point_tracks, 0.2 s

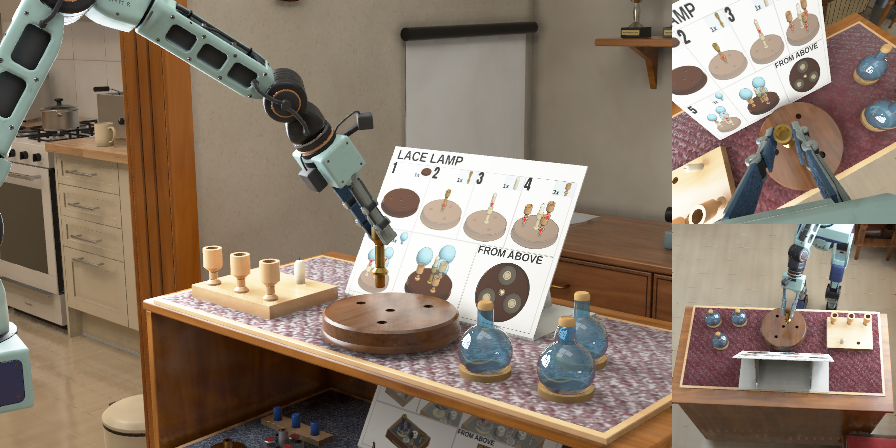R 68 8 1670, 52 72 47, 52 17 -84, 27. Camera 546, -2 -98 -21
0: (338.5, 173.2, 1.614)
1: (368.8, 225.3, 1.690)
2: (384.8, 230.3, 1.650)

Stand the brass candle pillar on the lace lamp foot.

0: (346.9, 184.3, 1.606)
1: (379.7, 237.0, 1.676)
2: (391.4, 241.0, 1.646)
